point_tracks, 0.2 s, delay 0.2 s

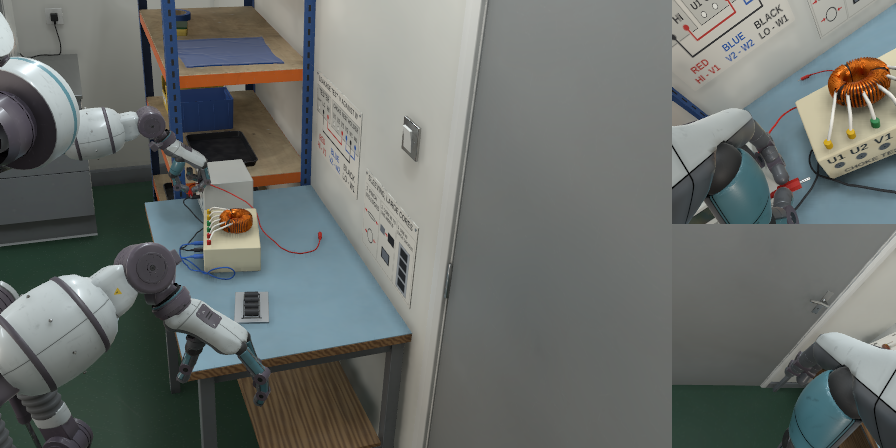R -196 272 1300, -4 87 48, 97 15 -19, 119, tips 21 -14 152, 30 130 154, 6 130 154. L -446 -100 2332, -8 89 46, -96 6 -29, 0, tips 25 -41 134, 29 -66 136, 8 -56 79. Base. Camera 1974, 4 -88 -48
0: (218.9, 324.5, 1.242)
1: (183.6, 373.3, 1.314)
2: (259.6, 388.9, 1.287)
3: (0.021, -0.014, 0.152)
4: (0.030, 0.130, 0.154)
5: (0.006, 0.130, 0.154)
10: (190.1, 154.6, 2.278)
11: (187.1, 190.8, 2.329)
12: (193.7, 190.5, 2.335)
13: (0.025, -0.041, 0.134)
14: (0.029, -0.066, 0.136)
15: (0.008, -0.056, 0.079)
base: (0.000, 0.000, 0.000)

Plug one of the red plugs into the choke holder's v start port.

0: (219.0, 324.3, 1.242)
1: (183.7, 373.2, 1.314)
2: (259.6, 388.8, 1.287)
3: (0.021, -0.013, 0.152)
5: (0.006, 0.130, 0.155)
10: (172.7, 165.5, 2.282)
11: (170.3, 203.0, 2.323)
12: (175.8, 201.5, 2.336)
13: (0.027, -0.057, 0.126)
14: (0.031, -0.051, 0.126)
15: (0.009, -0.056, 0.079)
